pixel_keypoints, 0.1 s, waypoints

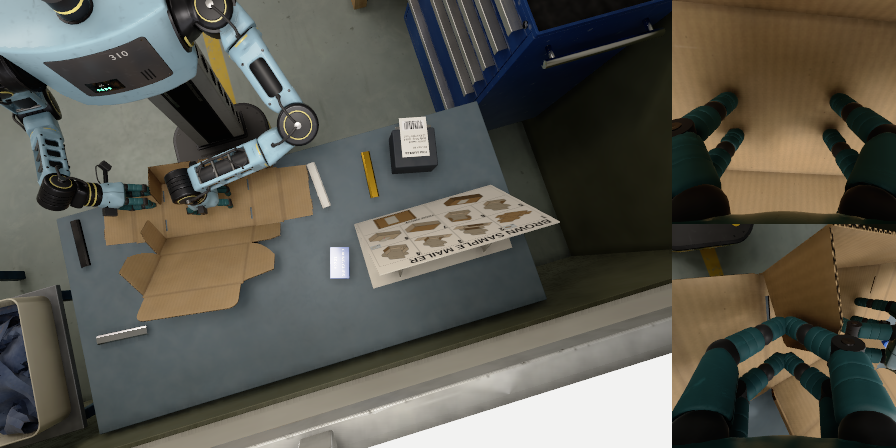R -520 -70 1072, 59 2 81, 79 -19 -58, 0, tips 19 -4 130, 19 5 131, -19 4 131, -19 -5 131. L -356 -61 1110, 0 12 99, 98 -21 2, 76, tips 18 46 131, 19 -46 131, -19 -46 131, -19 45 131. Base. Camera 1110, 0 -13 -99

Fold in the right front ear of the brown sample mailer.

R244458503293463497295461496t500524485i500465472m500465472r500536472 L363457511392462510363471510t500500500i500500500m500490500r500500501 B500500500
